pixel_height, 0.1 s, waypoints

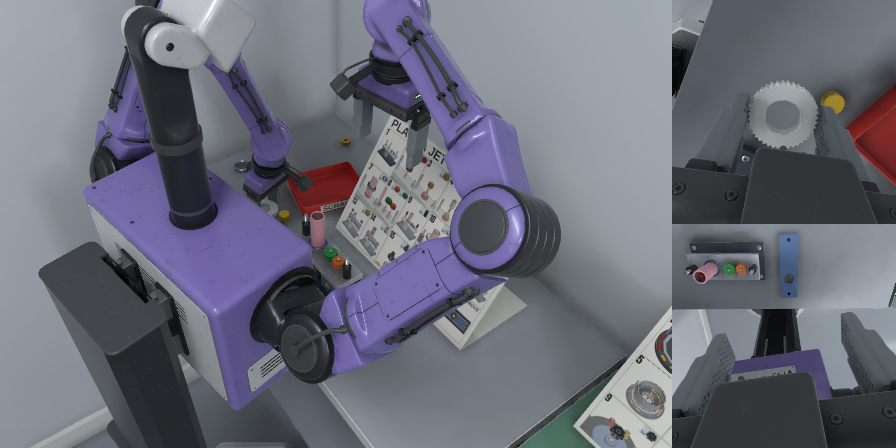R 80 570 765, 0 100 0, 71 0 -71, 94. L -162 926 1010, -16 98 12, 59 0 80, 59. Base. Camera 1014, 0 70 72, 100 0 0

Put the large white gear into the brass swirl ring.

R388142444 L292188159500541500490 B500500500
